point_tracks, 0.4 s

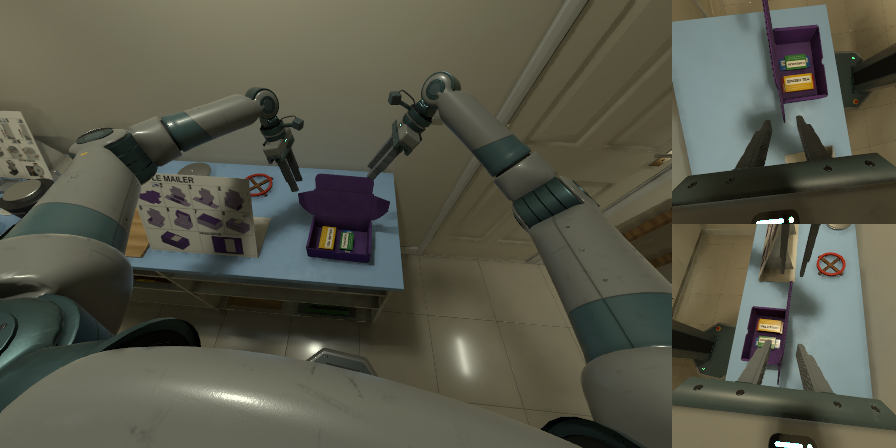R 113 -167 693, -50 54 68, 13 -73 67, 46. L -136 -141 768, 23 68 70, -13 73 -67, 46. Base. Head 12 54. Camera 765, 0 -58 -81
0: (398.4, 138.3, 0.612)
1: (371.3, 175.3, 0.671)
2: (371.6, 163.1, 0.715)
10: (281.6, 150.1, 0.684)
11: (292.9, 187.9, 0.746)
12: (297.7, 176.2, 0.790)
base: (0.000, 0.000, 0.000)
head: (0.209, 0.941)

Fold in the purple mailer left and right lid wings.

0: (385.3, 152.4, 0.645)
1: (360.6, 186.4, 0.704)
2: (361.5, 174.0, 0.748)
10: (287.1, 165.0, 0.720)
11: (297.4, 199.9, 0.782)
12: (301.8, 188.0, 0.826)
head: (0.206, 0.940)
